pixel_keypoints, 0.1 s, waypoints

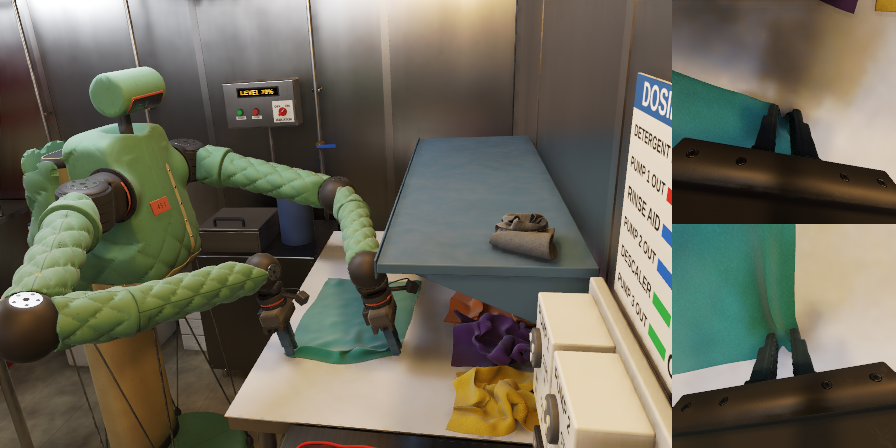R -110 301 1333, 30 91 28, -20 35 -92, 17. L 143 291 1303, 35 90 27, -18 35 -92, 16. Base. Camera 1646, -8 -94 -34

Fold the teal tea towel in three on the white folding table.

R439619504456678500453687507 L542616504558685508559676501 B500500500
